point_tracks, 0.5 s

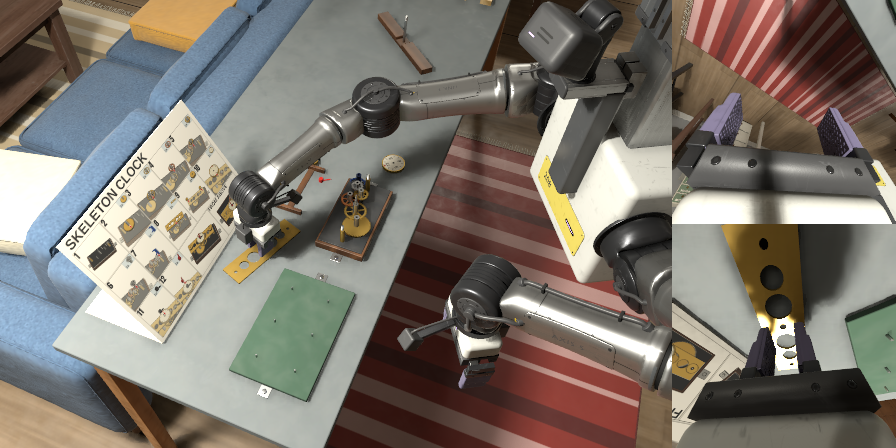R -170 45 1364, -1 61 79, 74 53 -40, 26. L 197 193 934, 0 60 80, -13 -79 60, 94. Base. Camera 1946, 0 -60 -80
0: (254.0, 209.4, 1.269)
1: (252.2, 237.3, 1.373)
2: (266.4, 248.5, 1.355)
10: (477.8, 309.9, 0.839)
11: (453.7, 315.5, 0.968)
12: (472.7, 383.2, 0.900)
base: (0.000, 0.000, 0.000)

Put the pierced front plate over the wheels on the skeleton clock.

0: (253.6, 210.8, 1.270)
1: (245.8, 233.6, 1.382)
2: (272.3, 254.6, 1.348)
